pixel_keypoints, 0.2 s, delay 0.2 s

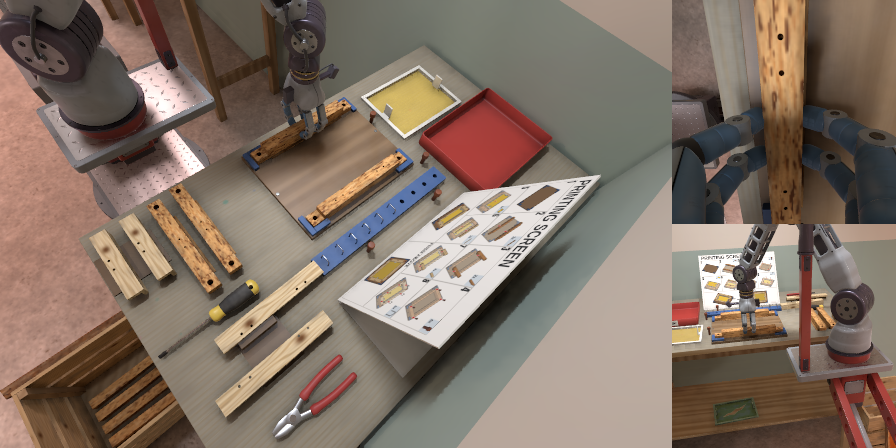R -79 -246 821, -10 42 90, 65 71 -26, 23, tips 18 -20 145, 18 19 145, -18 19 145, -18 -20 145. Base. Camera 1505, 10 -43 -90

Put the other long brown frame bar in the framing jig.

R468295504464346501471357506t500530485i500458473m500457473r500543474 B500500500
